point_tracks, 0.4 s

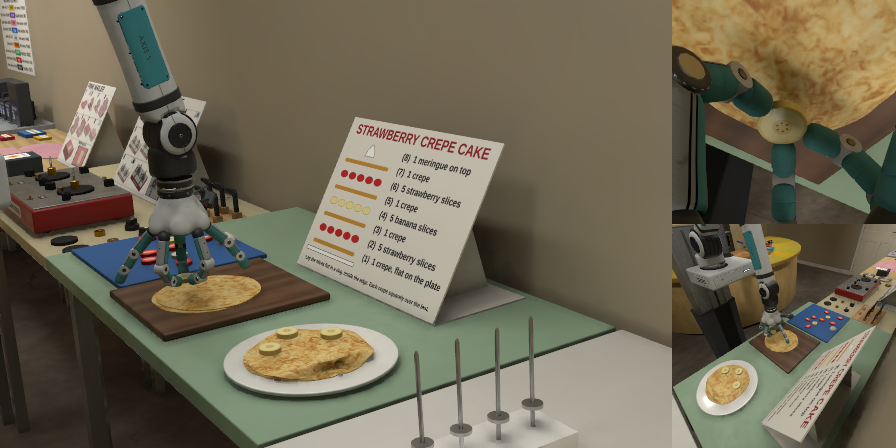R -252 96 1589, 6 96 26, 21 25 -95, 30, tips 0 -25 132, 105 -34 135, 12 18 132, -13 17 133, -105 -34 136. Base. Camera 544, -6 -96 -26
0: (176.9, 211.0, 1.557)
1: (183.2, 275.9, 1.613)
2: (184.9, 285.0, 1.566)
3: (0.000, -0.025, 0.132)
4: (0.105, -0.034, 0.135)
5: (0.012, 0.018, 0.132)
6: (-0.013, 0.017, 0.133)
7: (-0.105, -0.034, 0.136)
base: (0.000, 0.000, 0.000)

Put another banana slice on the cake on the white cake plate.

0: (204.9, 222.2, 1.477)
1: (210.8, 290.5, 1.531)
2: (212.7, 300.0, 1.485)
3: (0.000, -0.024, 0.131)
5: (0.012, 0.017, 0.132)
6: (-0.012, 0.016, 0.132)
